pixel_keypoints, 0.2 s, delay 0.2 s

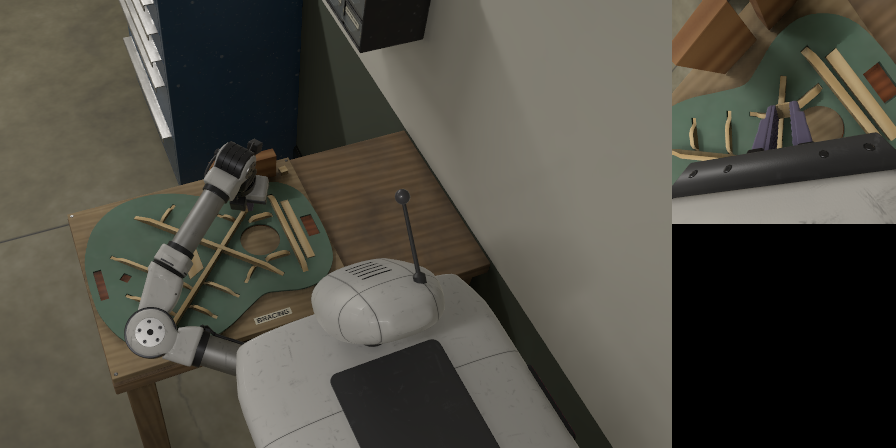R -203 -43 1735, -3 34 94, 99 12 -1, 17. Base. Camera 1404, 7 -62 -78

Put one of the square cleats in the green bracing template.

R365465477369495479377498478 B500500500
